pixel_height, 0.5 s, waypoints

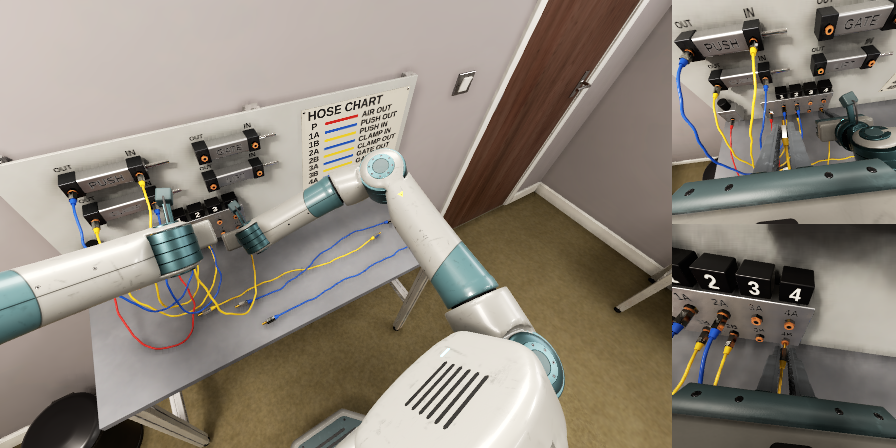R -251 779 621, -36 71 61, 86 0 50, 14. L -312 571 432, -36 71 61, 86 0 51, 14. Base. Camera 868, 5 75 65, 100 -6 0

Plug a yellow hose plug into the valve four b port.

R239229090500500500486 L181238297500500500486 B500500500
